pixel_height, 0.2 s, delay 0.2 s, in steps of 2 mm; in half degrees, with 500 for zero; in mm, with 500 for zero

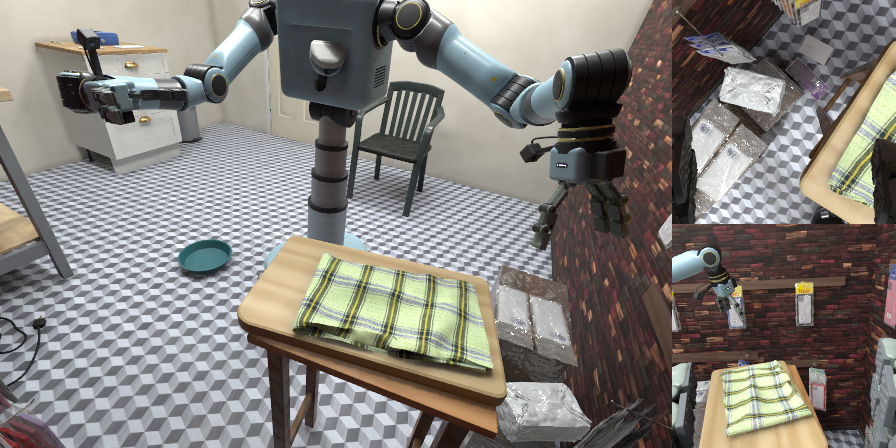R -291 133 554, 87 -9 -49, -49 1 -87, 104. L 387 260 398, 19 94 -28, -97 13 -22, 104. Camera 1174, 4 54 84, 100 -7 0

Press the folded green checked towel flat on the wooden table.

R155100521500500500500 L576240458500500498500
